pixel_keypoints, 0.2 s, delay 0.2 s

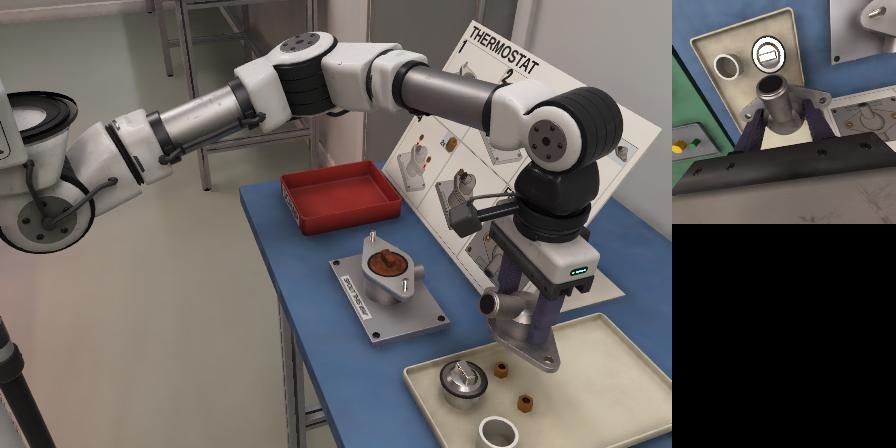R 205 98 656, -1 81 59, -33 -56 76, 52. Camera 568, 0 -81 -58

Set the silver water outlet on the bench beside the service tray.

R749537495740696501705636490
